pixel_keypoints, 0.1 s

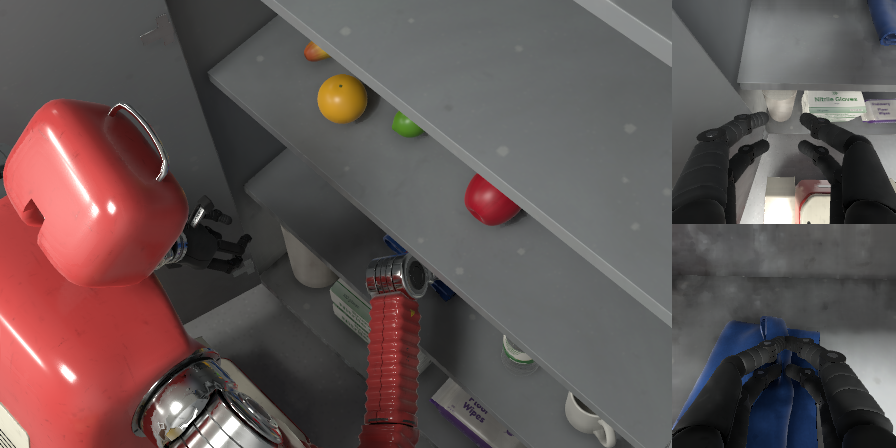R 222 25 1796, 55 -24 80, 75 55 -36, 0, tips 19 -3 146, 18 5 148, -18 8 146, -18 -9 147. L -182 24 1842, 52 -5 85, 69 62 -38, 34, tips 18 25 147, 18 -25 147, -18 -25 146, -18 26 147. Camera 2071, -8 -46 -88

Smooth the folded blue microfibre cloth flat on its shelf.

R597550500627517500636527500t500498497i500493492m500492494r500509493 L350526500405535500383504501i500500500m500499500r500500500
